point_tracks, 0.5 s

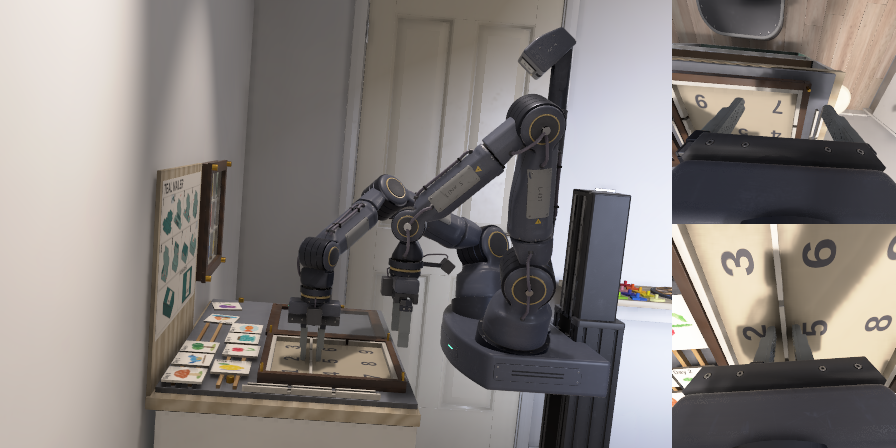R -55 285 1508, -8 99 11, 100 8 4, 22. L 130 222 1411, -8 99 12, 2 12 -99, 110. Base. Camera 1332, 8 -99 -11
0: (314.2, 299.9, 1.495)
1: (300.2, 353.0, 1.507)
2: (319.5, 354.3, 1.509)
10: (403.7, 274.0, 1.397)
11: (402.3, 340.8, 1.346)
12: (395.1, 323.3, 1.475)
base: (0.000, 0.000, 0.000)

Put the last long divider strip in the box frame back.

0: (316.0, 278.2, 1.496)
1: (302.1, 331.3, 1.509)
2: (321.4, 332.9, 1.510)
10: (372.7, 284.4, 1.332)
11: (367.8, 350.6, 1.329)
12: (365.7, 329.8, 1.411)
